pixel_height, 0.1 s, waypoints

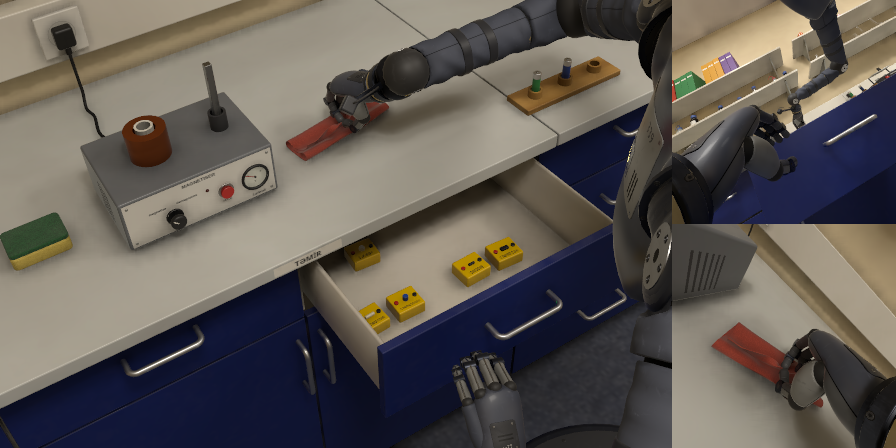R -49 903 1208, -14 98 17, -65 -22 73, 0, tips 17 39 106, 19 53 108, 7 45 63, -10 42 56, -22 42 51. L 142 979 708, -18 34 92, 6 94 -34, 32, tips 15 -23 124, 21 -70 125, 4 -70 125, -12 -70 122, -27 -72 109. Camera 1093, -5 69 72, 100 7 0

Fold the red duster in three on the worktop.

R342123190500500500504t500493501i499510500m500499510r500498508l501498507 L484374114499500500499t500500500i501500500m500500500r500501500l500500500
